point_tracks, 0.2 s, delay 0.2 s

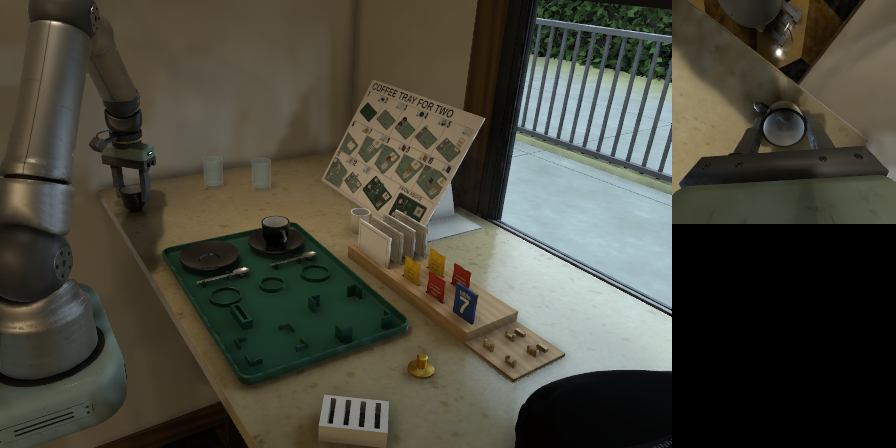R -474 -70 1332, -4 90 43, -96 -16 25, 57. Base. Camera 566, 3 -90 -43
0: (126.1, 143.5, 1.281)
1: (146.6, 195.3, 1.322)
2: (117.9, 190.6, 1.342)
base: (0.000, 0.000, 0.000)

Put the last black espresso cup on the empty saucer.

0: (132.2, 134.3, 1.240)
1: (151.7, 187.8, 1.283)
2: (125.0, 183.5, 1.300)
